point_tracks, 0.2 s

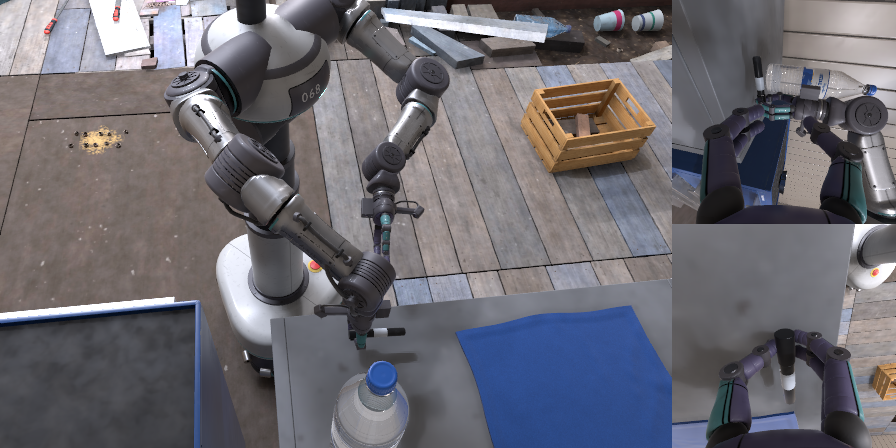R 34 176 901, -5 57 82, -11 -82 57, 9, tips 0 -9 95, 8 11 96, -8 11 97. L 78 49 922, -3 90 -43, 4 -43 -90, 32, tips 0 22 96, 8 -21 97, -8 -21 97. Camera 872, 5 -58 -81
0: (362.6, 298.2, 0.803)
1: (357.3, 341.8, 0.893)
2: (354.9, 324.8, 0.910)
3: (0.000, -0.009, 0.095)
4: (0.008, 0.011, 0.096)
5: (-0.008, 0.011, 0.097)
10: (382.7, 188.7, 0.974)
11: (384.8, 246.9, 0.899)
12: (381.3, 259.0, 0.946)
13: (0.000, 0.022, 0.096)
14: (0.008, -0.021, 0.097)
15: (-0.008, -0.021, 0.097)

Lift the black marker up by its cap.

0: (358.0, 275.8, 0.791)
1: (352.1, 314.4, 0.889)
2: (351.4, 302.6, 0.899)
3: (0.000, 0.009, 0.084)
4: (0.008, -0.004, 0.089)
5: (-0.008, -0.004, 0.089)
10: (382.6, 188.6, 0.974)
11: (384.8, 246.9, 0.899)
12: (381.2, 258.9, 0.946)
14: (0.008, -0.022, 0.097)
15: (-0.008, -0.022, 0.097)
